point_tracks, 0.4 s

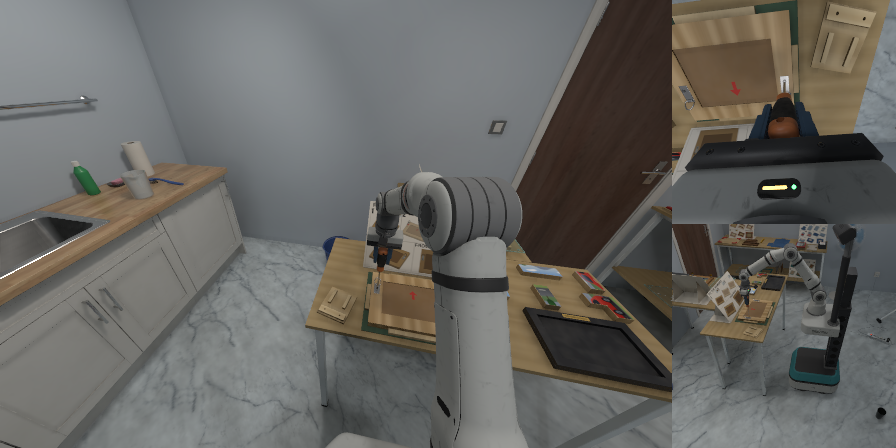R 160 125 787, 1 83 56, -98 -11 18, 33. Base. Camera 1531, 0 -83 -55
0: (384.6, 231.0, 0.720)
1: (388.3, 259.7, 0.782)
2: (373.1, 257.6, 0.792)
base: (0.000, 0.000, 0.000)

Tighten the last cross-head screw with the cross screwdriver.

0: (384.7, 232.2, 0.722)
1: (383.8, 260.1, 0.787)
2: (377.8, 259.3, 0.791)
